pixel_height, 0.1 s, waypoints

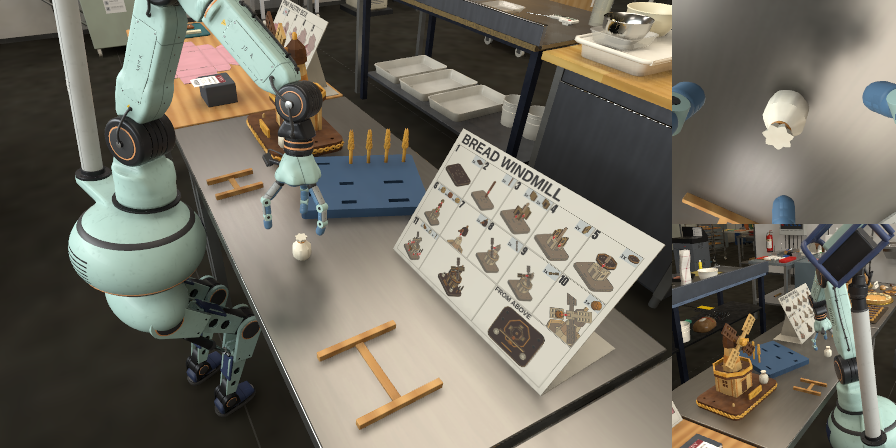R -83 606 795, -5 97 -23, 93 13 34, 111, tips 0 -64 147, 55 31 146, -55 31 147. Base. Camera 690, 0 61 79, 100 0 0

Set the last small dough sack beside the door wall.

R299225082497500500500t500500500i499500500m500500500 B500501500
